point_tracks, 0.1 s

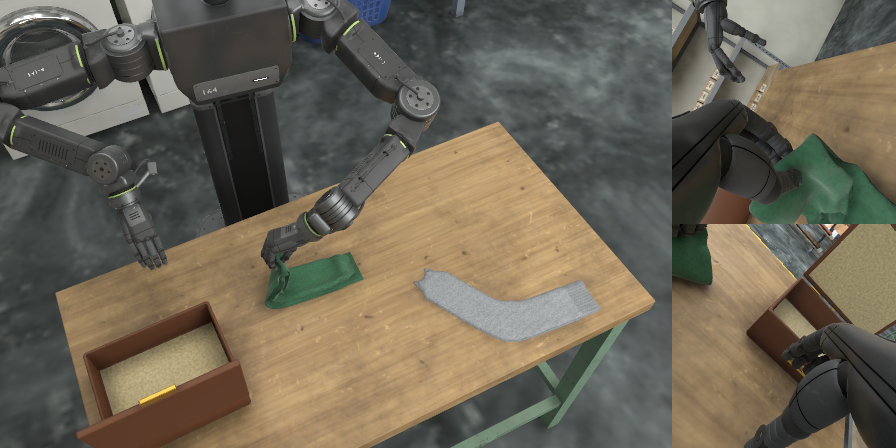R -390 49 1435, 5 63 78, 49 66 -56, 79, tips 12 -6 105, 18 85 105, 3 85 105, -11 86 102, -23 85 87. L -126 78 1458, -18 73 66, 98 11 14, 4, tips 13 -32 103, 17 -48 105, 3 -48 105, -11 -44 102, -23 -45 92. Base. Camera 1309, -3 -59 -81
0: (137.8, 210.2, 1.342)
1: (145.9, 230.6, 1.463)
2: (161.5, 261.9, 1.407)
3: (0.012, -0.006, 0.105)
4: (0.018, 0.085, 0.105)
5: (0.003, 0.085, 0.105)
6: (-0.011, 0.086, 0.102)
7: (-0.023, 0.085, 0.087)
10: (284.3, 218.3, 1.379)
11: (282.7, 259.3, 1.460)
12: (271.8, 258.1, 1.456)
13: (0.013, -0.032, 0.103)
14: (0.017, -0.048, 0.105)
15: (0.003, -0.048, 0.105)
16: (-0.011, -0.044, 0.102)
17: (-0.023, -0.045, 0.092)
base: (0.000, 0.000, 0.000)

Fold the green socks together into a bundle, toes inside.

0: (137.9, 210.1, 1.342)
1: (146.0, 230.6, 1.463)
2: (161.6, 261.8, 1.407)
5: (0.003, 0.086, 0.105)
7: (-0.023, 0.085, 0.088)
10: (286.6, 218.7, 1.379)
11: (283.4, 259.6, 1.460)
12: (274.3, 258.7, 1.456)
13: (0.014, -0.043, 0.099)
14: (0.017, -0.040, 0.102)
15: (0.004, -0.045, 0.104)
16: (-0.011, -0.043, 0.102)
